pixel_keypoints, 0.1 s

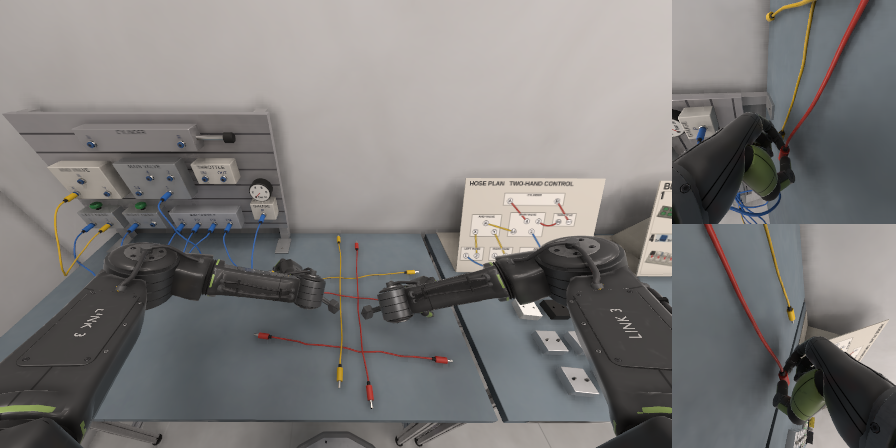R 270 230 629, 70 62 36, 19 -64 75, 2, tips 18 34 106, 18 58 108, 7 43 66, -10 41 59, -21 40 53. L -175 184 680, -70 49 52, -11 64 -76, 3, tips 18 -34 106, 18 -58 108, 7 -45 64, -10 -43 57, -21 -41 52. Base. Head 0 40. Camera 1448, 0 -76 -65

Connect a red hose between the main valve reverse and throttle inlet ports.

R570587500595624505594617495t500503499i501496498m500501498r499501498l500501498 L467566501442592506443586496t500498499i500505498m500500500r500500500l500500501 B500500500
